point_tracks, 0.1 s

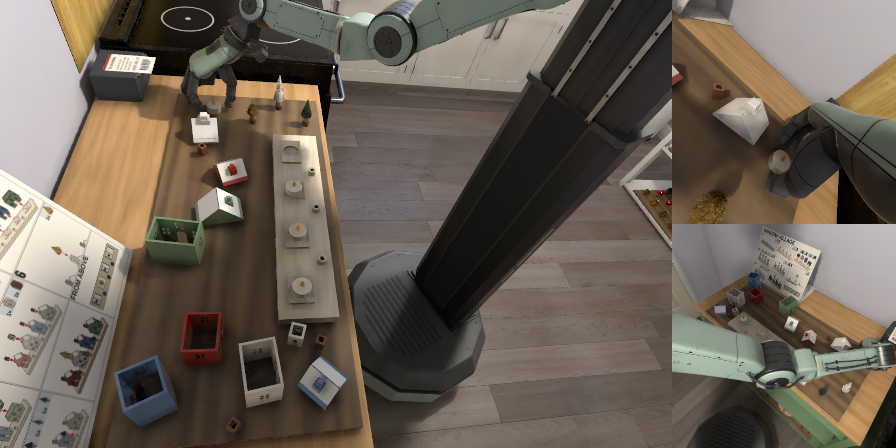R -321 -317 1028, -15 61 78, -94 14 -30, 55, tips 19 19 149, 31 93 150, 8 93 150, -13 49 80. Base. Camera 695, 15 -61 -78
0: (207.6, 59.2, 0.935)
1: (226.9, 101.3, 1.039)
2: (197.3, 102.8, 1.017)
3: (0.019, 0.019, 0.149)
4: (0.031, 0.093, 0.150)
5: (0.008, 0.093, 0.150)
6: (-0.013, 0.049, 0.080)
base: (0.000, 0.000, 0.000)

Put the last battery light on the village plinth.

0: (207.7, 59.3, 0.935)
1: (226.9, 101.3, 1.040)
2: (197.3, 102.8, 1.018)
6: (-0.013, 0.048, 0.079)
